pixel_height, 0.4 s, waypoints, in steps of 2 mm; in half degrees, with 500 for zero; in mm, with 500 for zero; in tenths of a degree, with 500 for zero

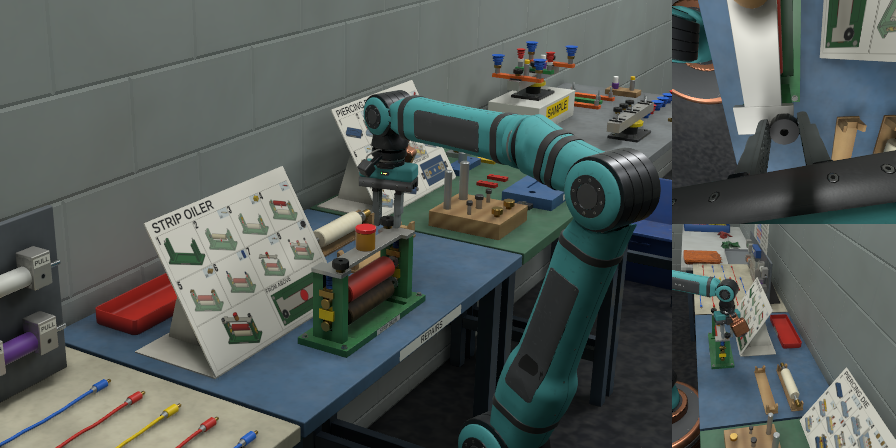R 108 732 2052, 0 100 0, -93 0 37, 30. Base. Camera 1724, 0 34 94, 100 0 0

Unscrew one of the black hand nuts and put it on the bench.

R387219496500389500470
